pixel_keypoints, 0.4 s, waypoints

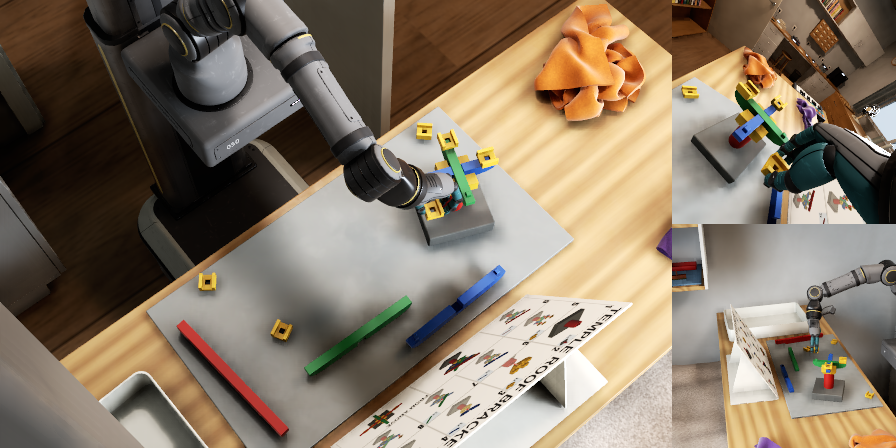R 150 -27 1413, 2 45 89, 95 -29 12, 22, tips 14 25 106, 19 60 108, 2 60 109. Camera 2268, -3 -45 -89

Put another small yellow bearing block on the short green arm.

R640382502623445503640438501t502523492i499488498m500491498
